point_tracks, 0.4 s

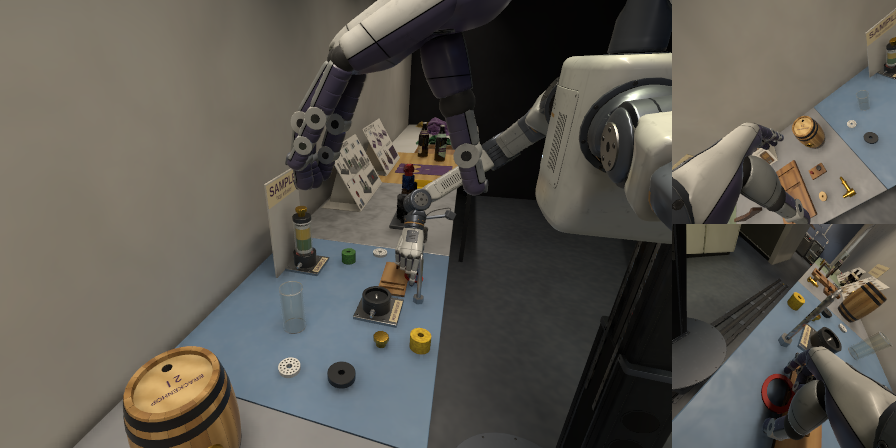R 238 153 1059, 4 91 42, -33 41 -85, 48, tips 15 4 124, 15 90 126, 6 44 74, -10 40 66, -21 39 59. L 42 -39 262, 4 91 42, 94 11 -32, 96, tips 15 12 123, 21 -106 124, 4 -106 125, -13 -107 122, -28 -104 102. Base. Camera 608, -4 -91 -42
0: (415.1, 238.1, 1.009)
1: (414.4, 267.2, 1.088)
2: (411.2, 279.1, 1.030)
3: (0.015, 0.004, 0.124)
4: (0.015, 0.090, 0.126)
5: (0.006, 0.044, 0.074)
6: (-0.010, 0.040, 0.066)
7: (-0.021, 0.039, 0.059)
10: (396.8, -19.2, 0.211)
11: (472.6, 177.0, 0.243)
12: (319.4, 167.0, 0.280)
13: (0.015, 0.012, 0.123)
14: (0.021, -0.106, 0.124)
15: (0.004, -0.106, 0.125)
16: (-0.013, -0.107, 0.122)
17: (-0.028, -0.104, 0.102)
base: (0.000, 0.000, 0.000)

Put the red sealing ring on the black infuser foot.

0: (415.3, 239.1, 1.009)
1: (414.6, 268.1, 1.089)
2: (411.4, 280.1, 1.031)
3: (0.015, 0.003, 0.124)
4: (0.015, 0.091, 0.126)
5: (0.006, 0.044, 0.075)
10: (396.6, -19.2, 0.211)
11: (472.5, 177.1, 0.243)
12: (319.3, 167.1, 0.280)
